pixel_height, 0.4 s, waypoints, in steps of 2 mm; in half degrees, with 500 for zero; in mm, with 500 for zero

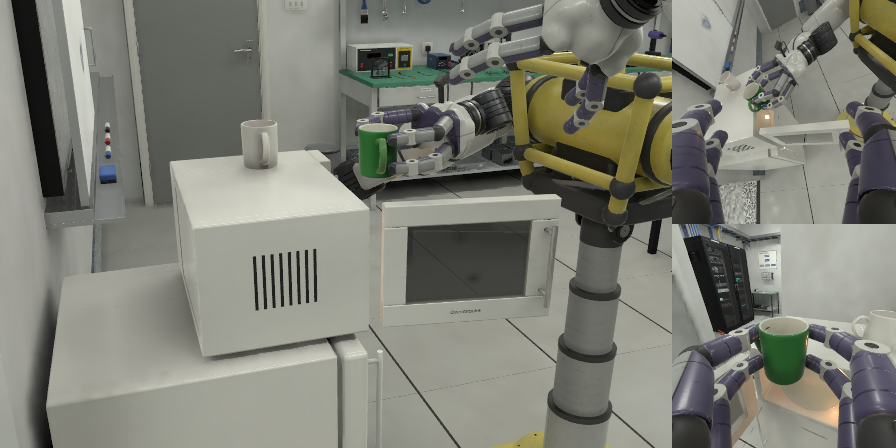R 88 347 1375, -77 9 -63, -63 -1 78, 71, tips 29 -48 234, 29 49 234, -29 47 234, -29 -47 234. L 308 193 1190, -38 59 71, 91 39 16, 202, tips 29 117 235, 29 -117 234, -29 -117 234, -29 117 234. Camera 1540, 0 35 94, 100 1 0

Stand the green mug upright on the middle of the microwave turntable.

R383188552499513500485t500522494i500469491m500470492r500529492 L518085673500500500500
